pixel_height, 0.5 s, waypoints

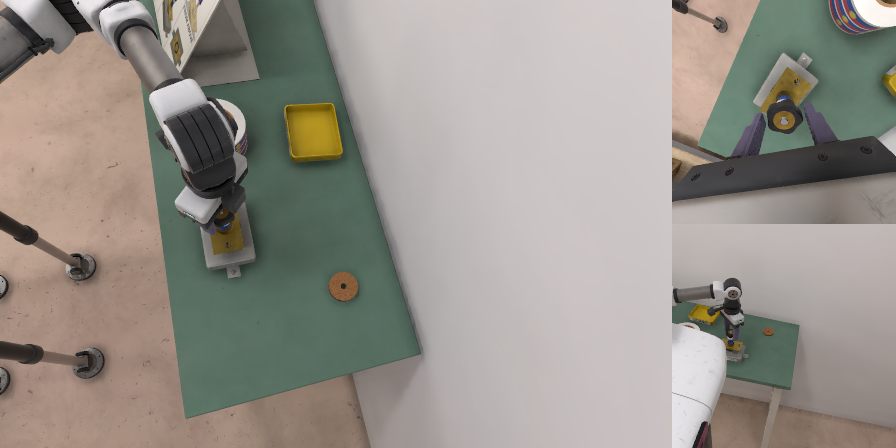R -94 673 269, 0 100 -1, 46 1 89, 55. Camera 805, 14 92 35, 99 -15 0

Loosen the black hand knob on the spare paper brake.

R220211131500500500474
